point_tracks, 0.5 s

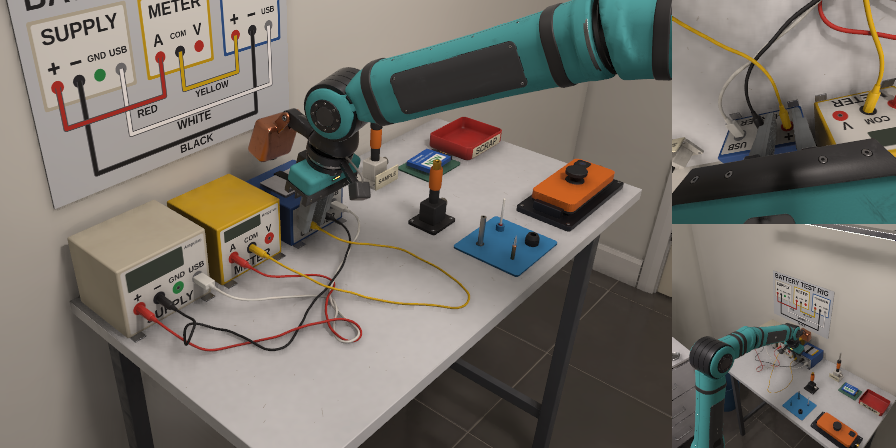R -39 -6 1157, -21 72 66, -68 38 -63, 23. Camera 658, 1 -85 -53
0: (325.9, 160.8, 1.077)
1: (319.7, 214.0, 1.170)
2: (300.8, 224.3, 1.143)

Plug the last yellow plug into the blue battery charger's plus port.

0: (340.2, 136.1, 1.015)
1: (329.0, 191.0, 1.112)
2: (309.4, 201.4, 1.085)
